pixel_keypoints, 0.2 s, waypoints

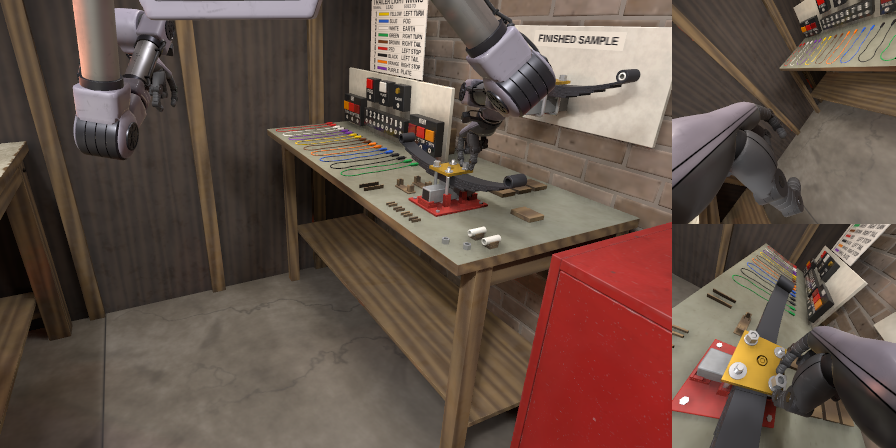R 365 -168 1255, 0 91 40, -17 -40 90, 10, tips 13 29 124, 22 64 125, 5 44 66, -12 41 59, -27 39 54. L -448 -307 1187, 1 91 42, 0 42 -91, 38, tips 15 -10 115, 24 -82 117, 5 -43 74, -11 -40 66, -27 -38 59. Base. Camera 1353, -1 -91 -41

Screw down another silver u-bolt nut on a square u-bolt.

R634343501635410500624406501t501499500i500501500m500500506r500499506l500499504 L322253500326327503333322497t500500500i500500500m500500500r500500500l500500500 B500500500
